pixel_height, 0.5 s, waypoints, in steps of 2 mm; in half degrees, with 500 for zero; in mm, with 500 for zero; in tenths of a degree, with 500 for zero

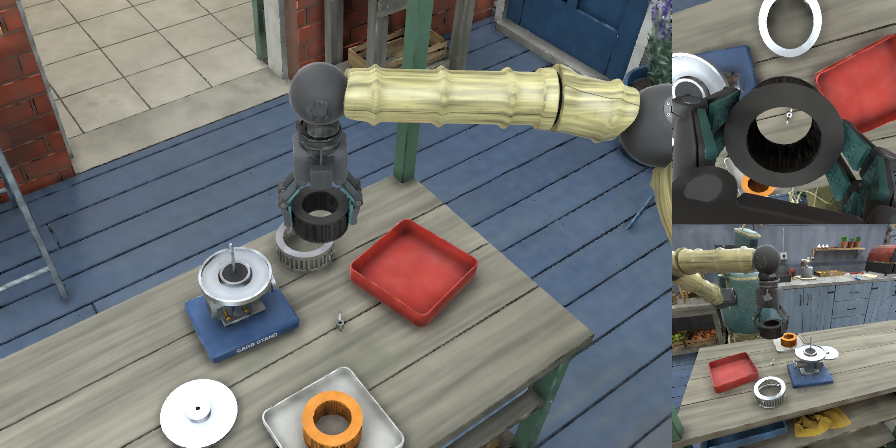R -23 798 821, -1 100 0, 100 1 6, 92. Base. Camera 1808, 0 71 70, 100 0 0

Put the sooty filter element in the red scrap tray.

R401239448500500500498 B500500500
